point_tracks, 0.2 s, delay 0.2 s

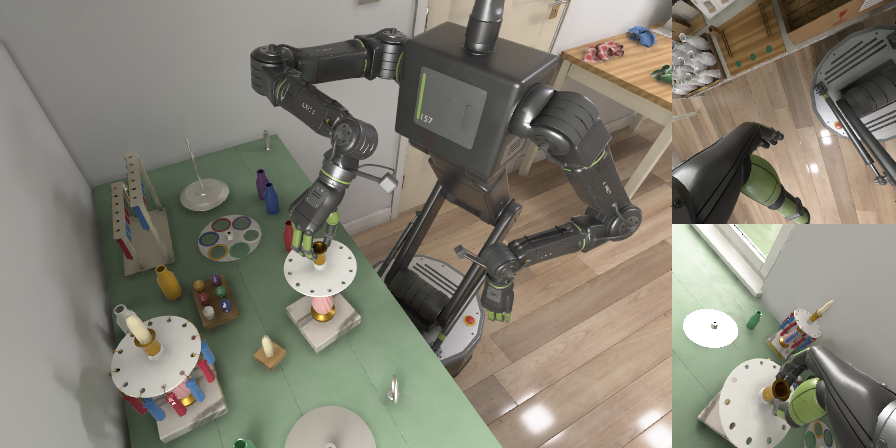R -34 44 786, 0 68 74, -73 50 -46, 23, tips 16 28 124, 24 67 125, 6 66 125, -10 40 63, -21 39 58. L 449 188 1097, 61 6 79, 30 -94 -16, 96, tips 15 12 123, 21 -106 124, 4 -106 125, -13 -107 122, -28 -104 102. Base. Camera 1630, -1 -69 -73
0: (315.3, 201.7, 0.698)
1: (326.0, 239.9, 0.796)
2: (309.3, 251.7, 0.776)
3: (0.016, 0.028, 0.124)
4: (0.024, 0.067, 0.125)
5: (0.006, 0.066, 0.125)
6: (-0.010, 0.040, 0.063)
7: (-0.021, 0.039, 0.058)
10: (486.0, 295.7, 1.002)
11: (507.5, 272.4, 1.088)
12: (492.0, 311.3, 1.106)
13: (0.015, 0.012, 0.123)
14: (0.021, -0.106, 0.124)
15: (0.004, -0.106, 0.125)
16: (-0.013, -0.107, 0.122)
17: (-0.028, -0.104, 0.102)
base: (0.000, 0.000, 0.000)

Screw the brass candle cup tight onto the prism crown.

0: (314.7, 201.2, 0.698)
1: (321.4, 241.2, 0.793)
2: (313.1, 249.9, 0.778)
3: (0.019, 0.065, 0.108)
4: (0.021, 0.047, 0.118)
5: (0.005, 0.049, 0.117)
6: (-0.010, 0.040, 0.060)
7: (-0.020, 0.039, 0.055)
10: (485.9, 295.5, 1.002)
11: (507.5, 272.3, 1.088)
12: (492.0, 311.2, 1.106)
